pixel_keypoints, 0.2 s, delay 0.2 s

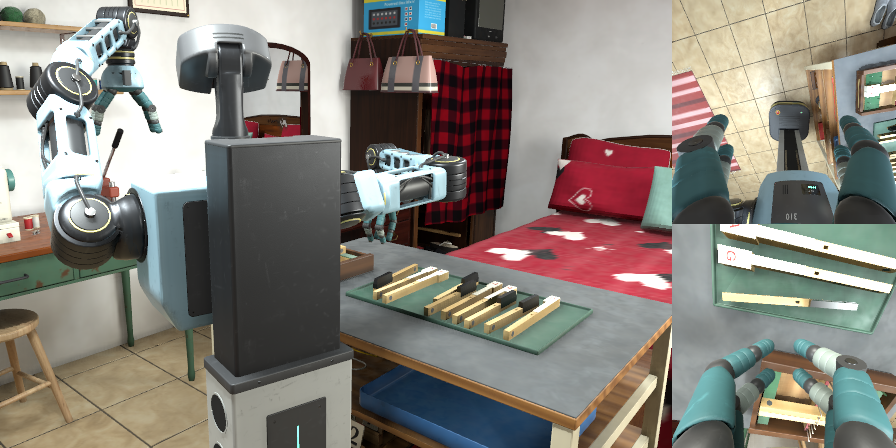R 121 34 1619, 0 97 23, -52 19 -83, 19, tips 19 -18 131, 19 18 131, -19 18 131, -19 -18 131. L -464 -211 1300, 0 97 22, 83 -12 54, 112, tips 19 66 131, 19 -66 131, -19 -66 131, -19 66 131. Base. Camera 520, 0 -97 -23

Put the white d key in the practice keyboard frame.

R565454488570517487557520488t500500500i500500500m500500500r500500499 L286272500320354500259357500 B500500500
